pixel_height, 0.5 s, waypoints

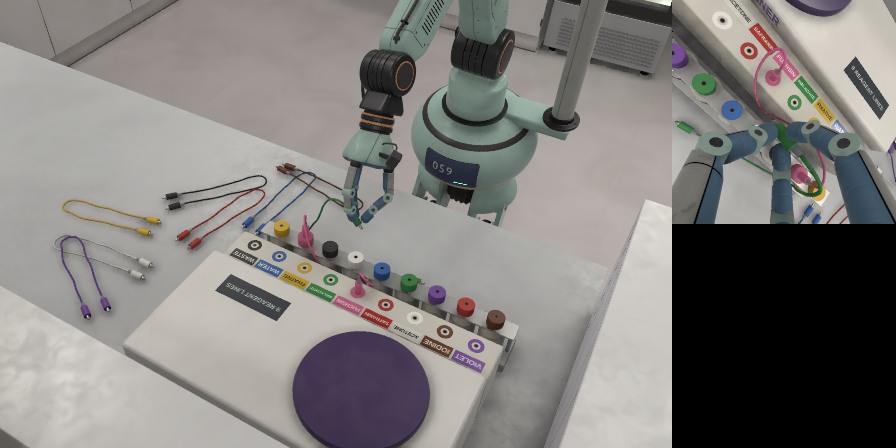R 45 805 848, -20 83 -53, -97 -10 21, 12, tips 0 -16 147, 12 4 147, -12 4 147. Base. Camera 1027, 1 70 71, 100 -1 0

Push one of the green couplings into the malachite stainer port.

R343229212530466553488t500500499i489499496m510499496 B500500500
